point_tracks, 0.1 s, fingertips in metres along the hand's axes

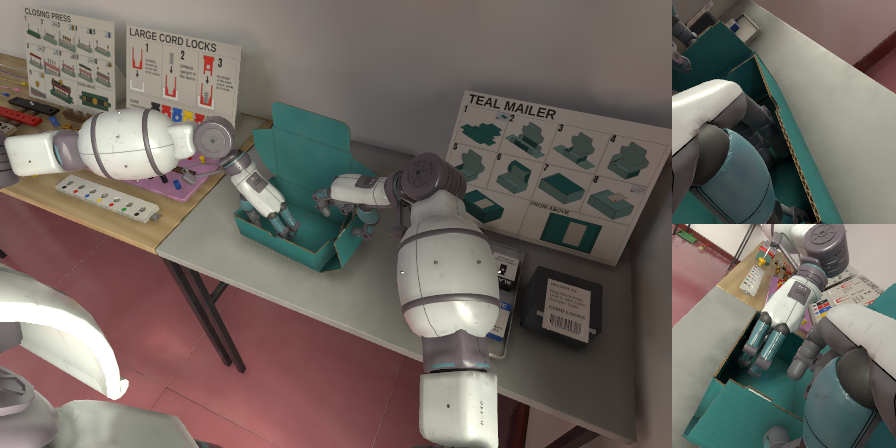R 10 -3 856, -21 52 83, -83 -55 13, 35, tips 23 19 140, 23 96 141, 8 55 93. L -159 14 967, 4 63 77, -85 -38 36, 58, tips 21 -18 154, 30 -97 155, 6 -96 154. Base. Camera 1548, -3 -67 -74
0: (354.0, 188.3, 0.757)
1: (350.6, 228.6, 0.852)
2: (329.2, 214.4, 0.860)
3 thumb: (0.023, 0.019, 0.140)
4 index: (0.023, 0.096, 0.141)
5 middle: (0.008, 0.055, 0.093)
10: (259.9, 194.7, 0.874)
11: (256.7, 222.7, 0.981)
12: (282.3, 235.0, 0.953)
13 thumb: (0.021, -0.018, 0.154)
14 index: (0.030, -0.097, 0.155)
15 middle: (0.006, -0.096, 0.154)
base: (0.000, 0.000, 0.000)

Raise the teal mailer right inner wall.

0: (338.8, 178.9, 0.765)
1: (335.8, 219.3, 0.862)
2: (315.1, 205.1, 0.868)
3 thumb: (0.023, 0.020, 0.139)
4 index: (0.023, 0.096, 0.142)
10: (262.1, 200.8, 0.884)
11: (256.4, 226.3, 0.992)
12: (283.7, 240.2, 0.964)
13 thumb: (0.021, -0.019, 0.154)
14 index: (0.030, -0.111, 0.155)
